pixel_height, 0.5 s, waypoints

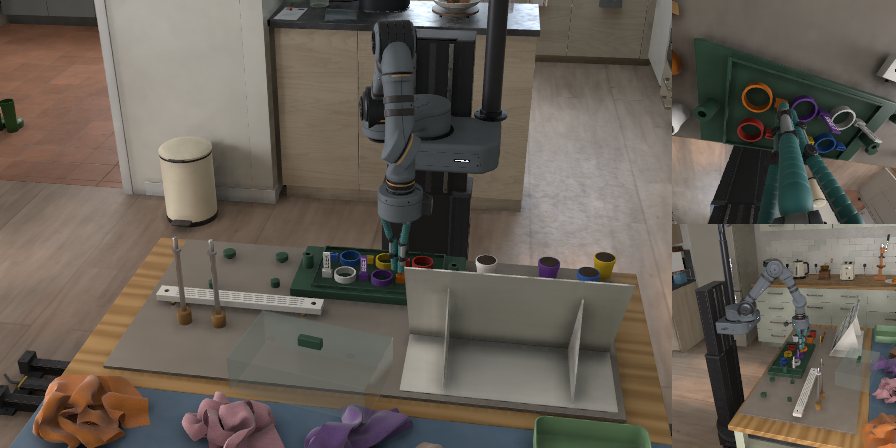R 126 1062 1725, 0 100 0, -65 0 -76, 6. Base. Camera 1141, -1 48 88, 100 2 0

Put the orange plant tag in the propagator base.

R398265079500500500512 B500500500
